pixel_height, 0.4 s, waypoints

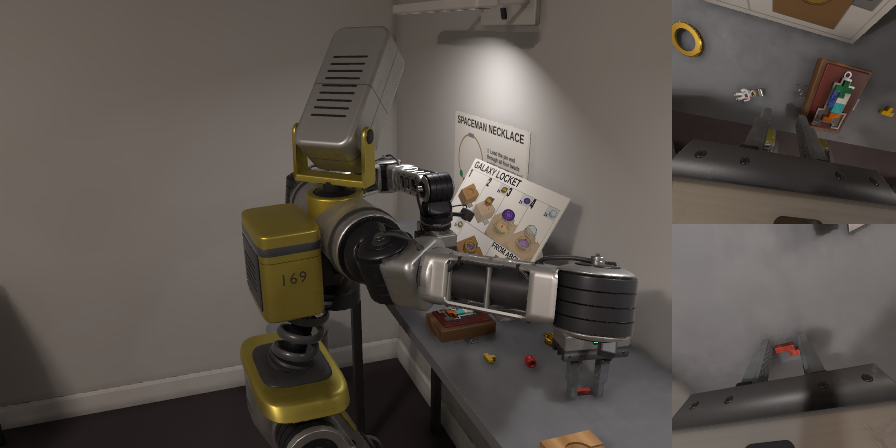R 405 619 848, 0 100 0, -100 0 -8, 36. L 198 547 1173, 0 100 0, 25 0 -97, 35. Base. Camera 636, -1 33 94, 100 4 0

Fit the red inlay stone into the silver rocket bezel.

R584387018 L407246103500500500500 B500500500
